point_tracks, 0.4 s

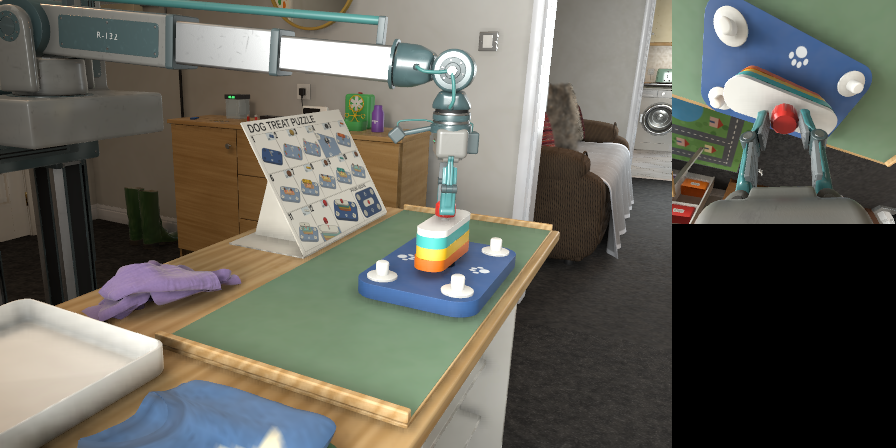R 194 -37 1035, -1 96 27, 7 -27 96, 38. Camera 389, 1 -96 -27
0: (449.3, 134.3, 1.002)
1: (446.6, 206.3, 1.007)
2: (443.1, 198.5, 1.063)

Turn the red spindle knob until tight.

0: (449.2, 134.2, 1.002)
1: (446.8, 206.6, 1.005)
2: (442.8, 198.1, 1.065)
